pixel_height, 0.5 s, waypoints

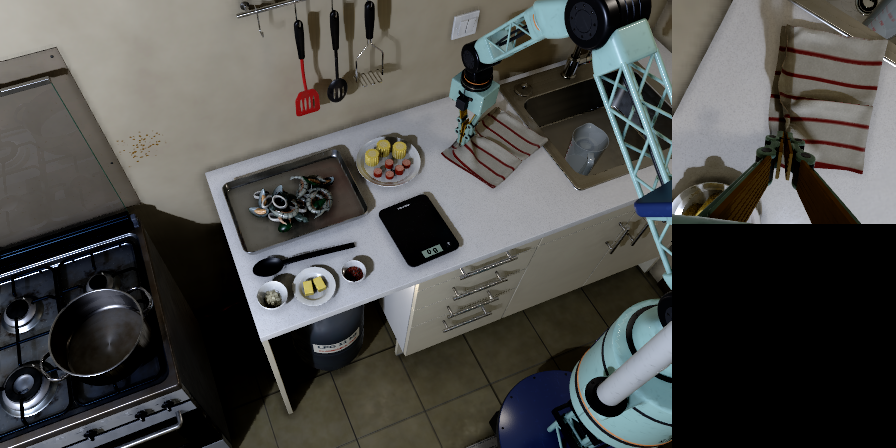R 369 1424 1260, 1 100 0, 68 -1 -73, 3. Base. Camera 1537, -3 84 55, 100 3 0

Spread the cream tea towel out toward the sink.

R460138102500500501503
